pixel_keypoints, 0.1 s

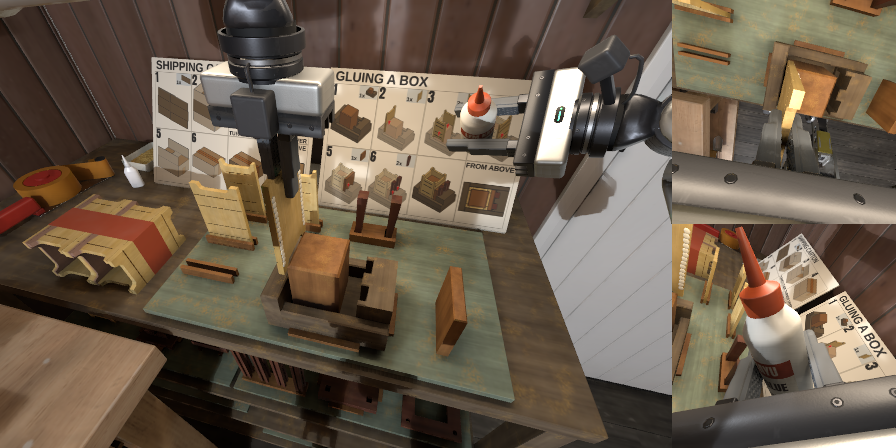R 171 -131 392, -78 -17 60, 25 -97 5, 39. L -61 -46 335, 0 74 67, 97 16 -18, 7. Base. Head 14 42. Camera 429, 0 -74 -67

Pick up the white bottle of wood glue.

R735351499618383499628327499 L433293531456454526441450522 B500500500
